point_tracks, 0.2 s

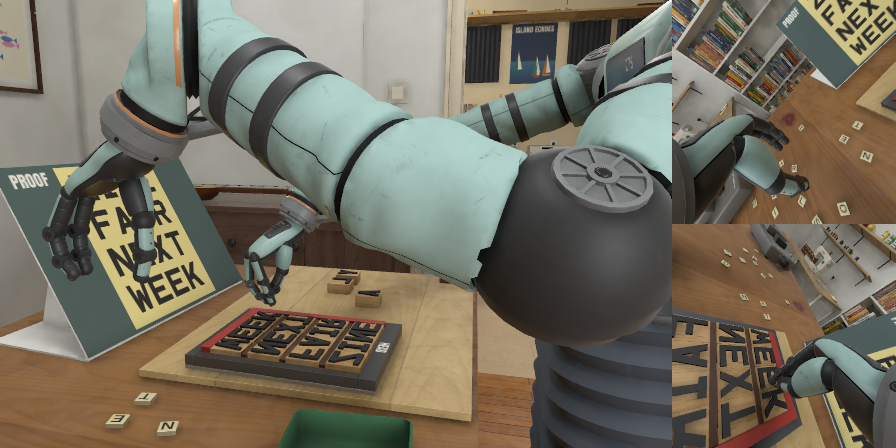R -96 108 752, 0 99 17, -91 7 -41, 0, tips 12 42 102, 19 38 104, 3 42 105. L -195 37 443, 0 98 17, 96 5 -28, 48, tips 13 -9 105, 18 -70 105, 4 -70 105. Base. Camera 313, 0 -99 -17
0: (267.1, 215.6, 0.732)
1: (275.6, 295.7, 0.756)
2: (262.5, 297.5, 0.748)
3: (0.012, 0.042, 0.102)
4: (0.019, 0.038, 0.104)
5: (0.003, 0.042, 0.105)
10: (98.2, 123.7, 0.422)
11: (142.8, 268.6, 0.433)
12: (76.5, 262.6, 0.453)
13: (0.013, -0.009, 0.105)
14: (0.018, -0.070, 0.105)
15: (0.004, -0.070, 0.105)
base: (0.000, 0.000, 0.000)

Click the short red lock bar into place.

0: (257.1, 216.7, 0.726)
1: (266.2, 297.7, 0.750)
2: (252.4, 298.9, 0.744)
3: (0.013, 0.042, 0.102)
4: (0.017, 0.037, 0.104)
5: (0.003, 0.040, 0.104)
10: (98.3, 123.8, 0.422)
11: (143.3, 268.8, 0.433)
12: (76.3, 262.7, 0.453)
14: (0.018, -0.069, 0.105)
